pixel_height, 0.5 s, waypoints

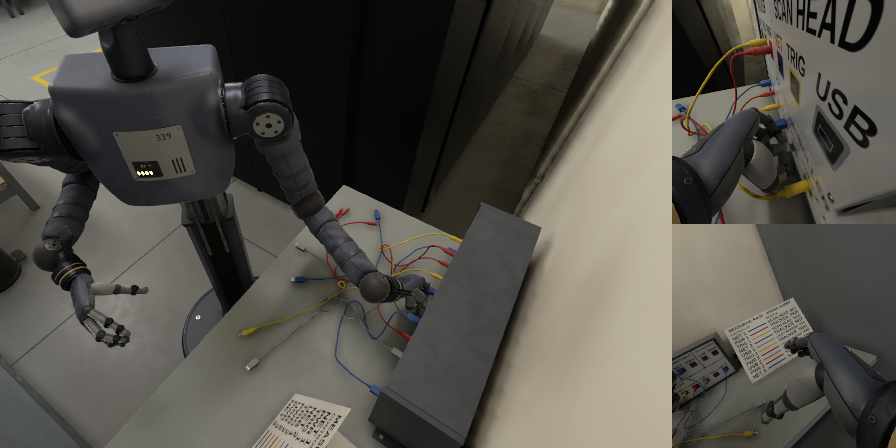R -412 737 354, 89 46 -2, 7 -20 -98, 96, tips 15 -12 123, 21 106 124, 4 106 125, -13 107 122, -28 104 102. L 271 921 472, 48 84 -25, -51 3 -86, 3, tips 15 -34 106, 18 -60 110, 6 -45 63, -10 -43 56, -22 -42 51. Base. Camera 979, 2 77 64, 100 -3 0

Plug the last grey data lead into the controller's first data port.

R133311242t500500500i500500500m500500500r500500500l500500500 L424306058500500500497t505477485i506526480m500500500r500500500l500500500 B500500500
